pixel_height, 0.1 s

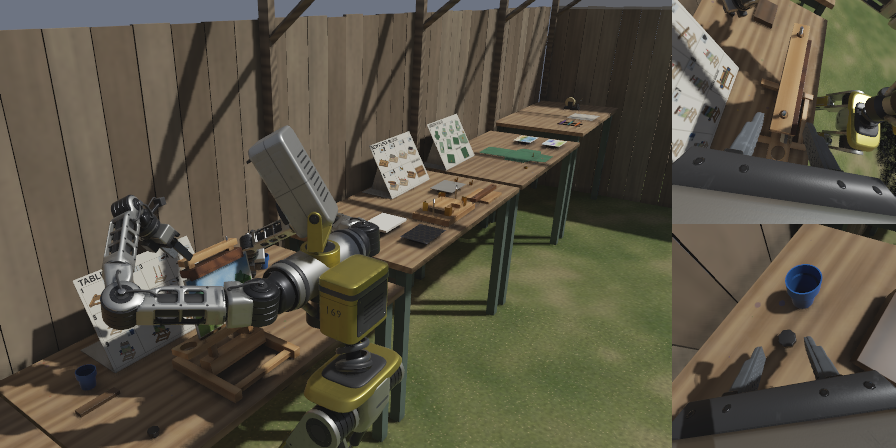R -339 978 1949, -10 76 64, 99 0 16, 55. L -433 655 1384, 45 80 41, 81 -16 -57, 55. Base. Camera 1036, 0 38 93, 100 0 0

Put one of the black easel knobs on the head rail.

R250266058 L170269358502499509500 B500500500
